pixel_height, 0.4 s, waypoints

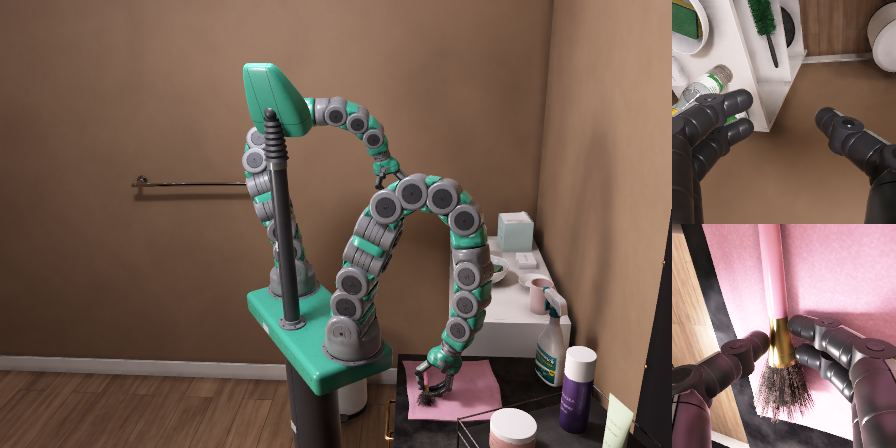R 201 1070 1342, -38 92 11, 90 39 -19, 15, tips 0 -19 145, 12 11 147, -12 15 146. L 176 710 1976, 32 94 12, -90 26 34, 44, tips 0 31 145, 12 -30 147, -12 -30 147. Camera 1095, -2 38 92, 100 6 0

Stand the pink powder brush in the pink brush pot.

R428384035500500500485t500504499i500496499m500497500 L395192385500500500501t500500501i500500500m500500500
